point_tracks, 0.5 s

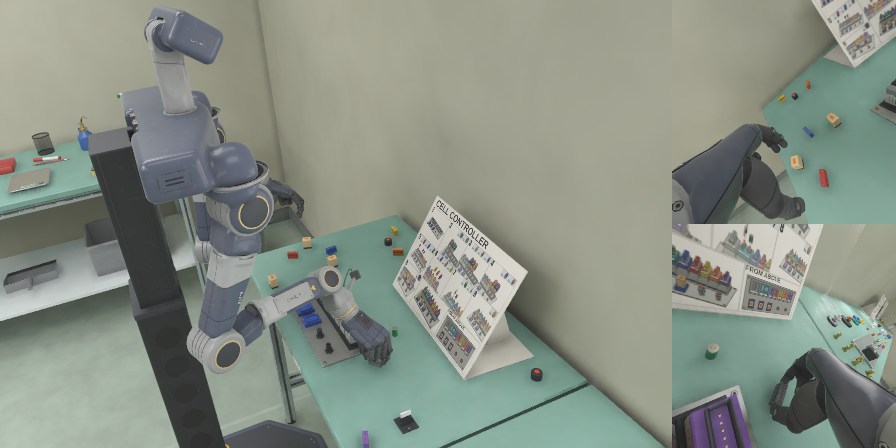R 96 329 1374, 9 87 48, 86 17 -47, 16, tips 15 26 124, 15 69 125, 6 44 66, -10 40 59, -21 40 53. L -162 -25 1795, 10 87 48, -95 23 -22, 74, tips 15 -2 124, 24 -91 125, 6 -91 125, -10 -40 66, -21 -39 60. Base. Camera 986, -9 -87 -49
0: (371.1, 318.2, 1.315)
1: (367.7, 354.5, 1.382)
2: (380.7, 358.6, 1.365)
3: (0.015, 0.026, 0.124)
4: (0.015, 0.069, 0.125)
5: (0.006, 0.044, 0.066)
6: (-0.010, 0.040, 0.059)
7: (-0.021, 0.040, 0.053)
10: (279.4, 181.3, 1.737)
11: (270.5, 218.4, 1.785)
12: (298.9, 211.8, 1.805)
13: (0.015, -0.002, 0.124)
14: (0.024, -0.091, 0.125)
15: (0.006, -0.091, 0.125)
16: (-0.010, -0.040, 0.066)
17: (-0.021, -0.039, 0.060)
base: (0.000, 0.000, 0.000)

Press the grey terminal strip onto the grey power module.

0: (361.9, 284.1, 1.309)
1: (361.5, 323.4, 1.371)
2: (369.4, 324.9, 1.363)
3: (0.017, 0.045, 0.119)
4: (0.018, 0.050, 0.120)
5: (0.006, 0.045, 0.062)
6: (-0.010, 0.041, 0.057)
7: (-0.021, 0.041, 0.052)
10: (279.4, 181.3, 1.737)
11: (270.4, 218.4, 1.785)
12: (298.9, 211.8, 1.805)
13: (0.015, -0.001, 0.124)
